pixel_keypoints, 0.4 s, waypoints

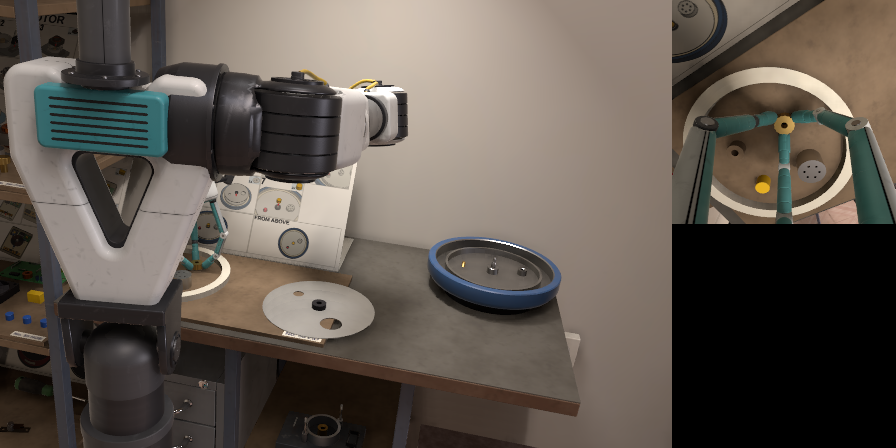R -289 79 1338, -9 92 38, 32 39 -87, 20, tips 0 -16 199, 14 8 199, -14 9 199. Base. Camera 633, 8 -92 -38

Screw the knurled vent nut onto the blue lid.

R363431482362511478364519487t500511497i486492495m513491495 B500500500
